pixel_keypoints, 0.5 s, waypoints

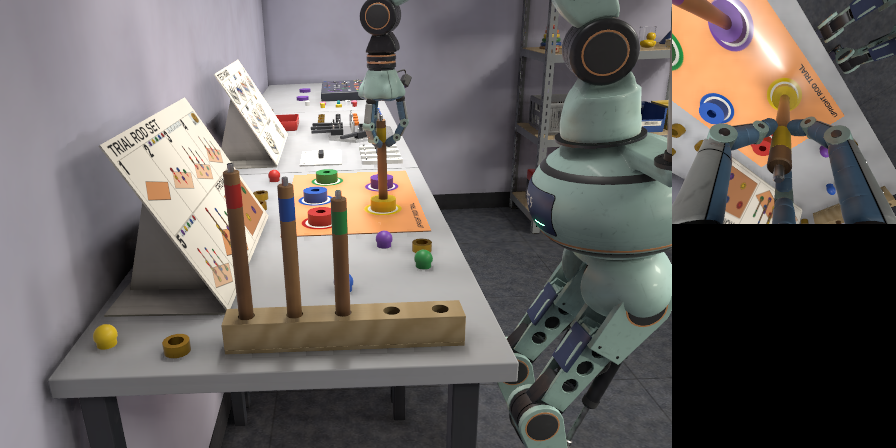R 98 -176 1248, 4 94 35, 35 32 -88, 13, tips 0 -17 144, 11 6 144, -12 7 144. Base. Camera 433, -4 -93 -35

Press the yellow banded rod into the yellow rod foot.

R544300504543384502547387507t500522487i475486480m525484480 B500500500
